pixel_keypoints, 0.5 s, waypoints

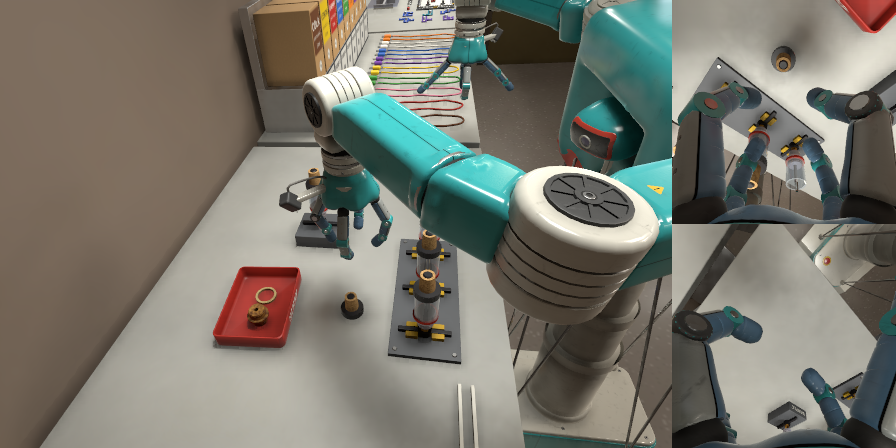R 288 -294 914, 10 77 63, -20 63 -75, 48, tips 0 -31 111, 97 0 108, 0 31 111, -95 0 110. L 26 20 614, 11 77 62, -96 -7 26, 54, tips 0 33 123, 33 0 123, 0 -34 123, -34 0 123. Base. Camera 564, -10 -77 -63

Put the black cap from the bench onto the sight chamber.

R631221500625295503626315497t500499500i500500500m500500500r498500498 L507521616490606586536596619t500500500i500500500m500500500r500500500 B500500500
